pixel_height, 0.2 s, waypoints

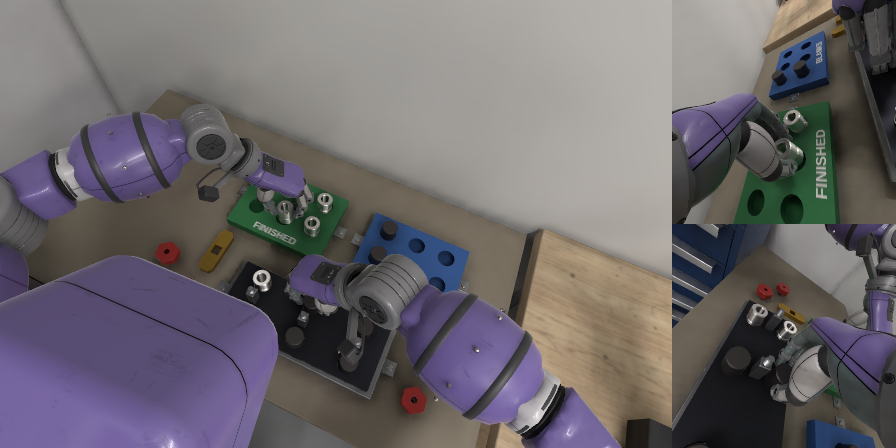R 4 652 211, 0 100 1, -82 0 57, 23, tips 15 27 124, 24 65 125, 7 65 125, -10 43 56. L -52 658 391, 1 100 0, -100 1 -6, 22, tips 15 -28 124, 23 -66 125, 6 -65 124, -11 -43 56. Camera 709, 6 87 48, 100 -7 0

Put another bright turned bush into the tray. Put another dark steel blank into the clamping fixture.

R311300058500500500485t501512497i499494499m500494498r500500500 L283209051500500500485t501488497i499506498m500505498r500500500
